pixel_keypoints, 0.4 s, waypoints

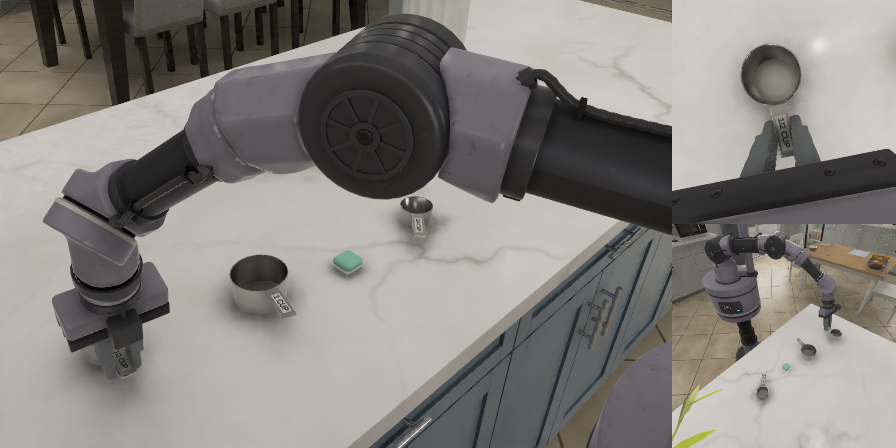R -263 168 792, -17 67 73, 82 -32 48, 19. Camera 642, 1 -82 -58

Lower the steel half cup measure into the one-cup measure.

R293566480290664486305654476
